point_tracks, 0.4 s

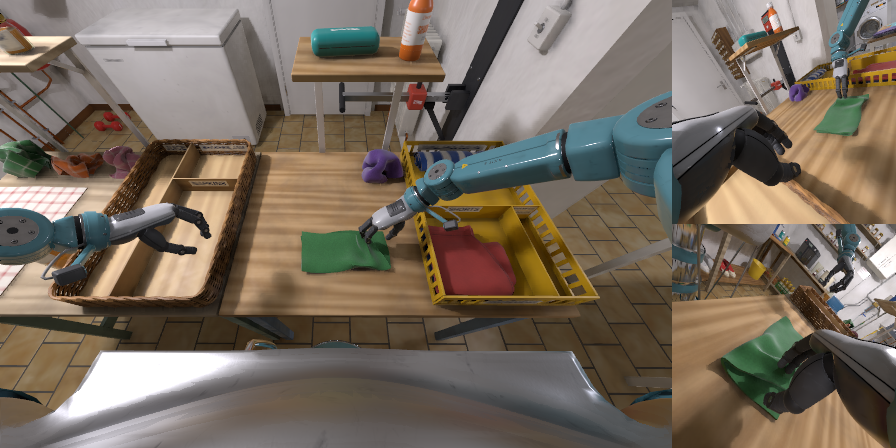R 118 37 617, -9 55 83, -98 10 -17, 43, tips 15 18 125, 21 76 126, 4 76 125. L -294 36 475, 40 51 76, -50 82 -29, 25, tips 15 -27 124, 21 -67 126, 4 -67 126. Base. Head 0 57. Camera 581, 0 -54 -84
0: (390.9, 210.3, 0.518)
1: (388.7, 235.3, 0.622)
2: (367.0, 237.8, 0.612)
3: (0.015, 0.018, 0.125)
4: (0.021, 0.076, 0.126)
5: (0.004, 0.076, 0.125)
10: (135.2, 208.5, 0.383)
11: (189.0, 249.1, 0.468)
12: (203.2, 231.4, 0.481)
13: (0.015, -0.027, 0.124)
14: (0.021, -0.067, 0.126)
15: (0.004, -0.067, 0.126)
base: (0.000, 0.000, 0.000)
head: (0.001, 1.000)

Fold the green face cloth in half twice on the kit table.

0: (388.1, 214.0, 0.531)
1: (384.6, 238.0, 0.634)
2: (367.2, 240.0, 0.626)
3: (0.015, 0.024, 0.124)
4: (0.021, 0.071, 0.126)
5: (0.004, 0.071, 0.125)
10: (135.1, 208.4, 0.383)
11: (189.0, 249.0, 0.468)
12: (203.1, 231.4, 0.481)
13: (0.015, -0.028, 0.124)
15: (0.004, -0.066, 0.125)
